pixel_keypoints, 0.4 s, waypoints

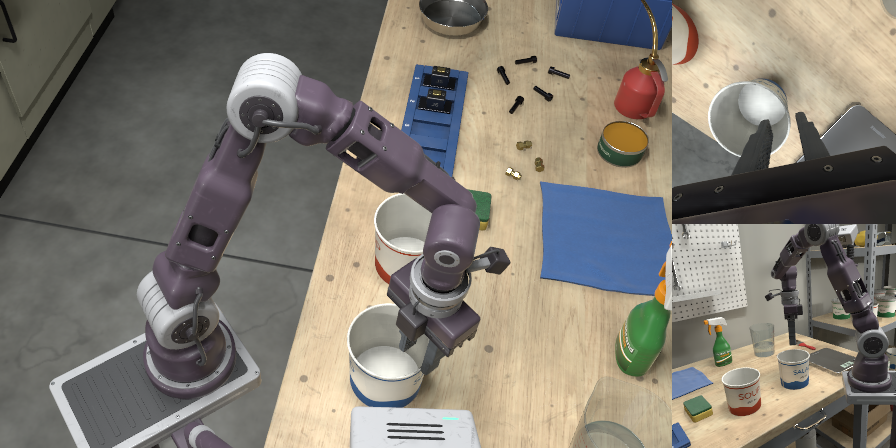R 111 171 1059, -5 60 80, 63 64 -44, 32. Camera 1081, 2 -63 -78

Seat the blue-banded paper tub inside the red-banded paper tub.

R591653542567698538592737539
